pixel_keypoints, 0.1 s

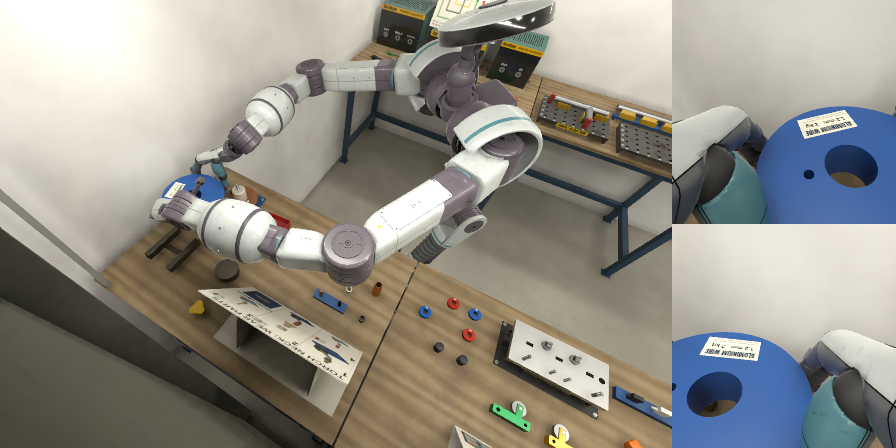R -457 -136 1119, -25 82 52, -88 -42 23, 96, tips -2 2 150, 21 125 152, 4 111 154. L -500 -21 1027, 0 24 97, 98 17 -5, 98, tips 3 -2 151, 19 -128 151, 4 -114 154. Base. Camera 1000, 6 -59 -80

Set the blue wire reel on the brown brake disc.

R390390505397445503378426507t522516504i508479503m501497500 L344446541378472530352457541t518494503i510516504m502501500 B500500500
